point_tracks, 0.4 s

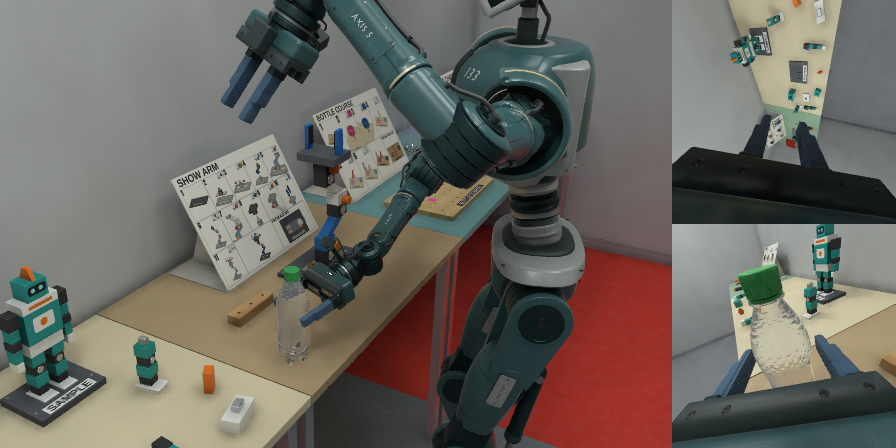R -87 174 1408, -75 49 -45, -63 -33 70, 83. L -132 -163 960, -56 81 21, 62 57 -55, 36. Base. Camera 861, 0 -91 -42
0: (336.3, 278.3, 1.461)
1: (307.0, 320.2, 1.371)
2: (277.1, 299.1, 1.444)
10: (285.9, 29.4, 0.935)
11: (250.0, 114.4, 0.945)
12: (228.0, 95.2, 0.975)
base: (0.000, 0.000, 0.000)

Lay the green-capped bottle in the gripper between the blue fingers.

0: (336.2, 278.7, 1.461)
1: (298.4, 314.6, 1.391)
2: (284.9, 305.0, 1.424)
10: (285.9, 29.5, 0.935)
11: (250.0, 114.5, 0.945)
12: (228.0, 95.3, 0.975)
